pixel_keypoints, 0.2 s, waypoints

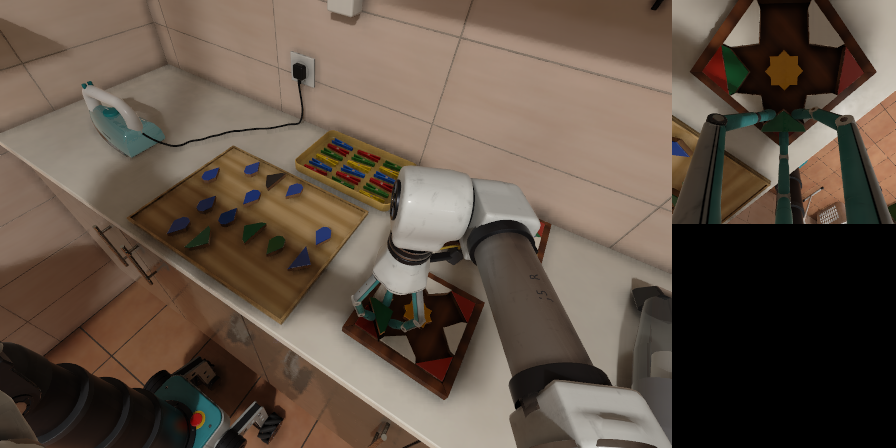R 88 164 581, -5 65 76, -32 71 -63, 29, tips 0 -21 199, 17 10 199, -18 10 200. Base. Camera 598, 5 -64 -76

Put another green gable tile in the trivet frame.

R559583502548621494544645509t500505499i493496498m508495498 B500499500
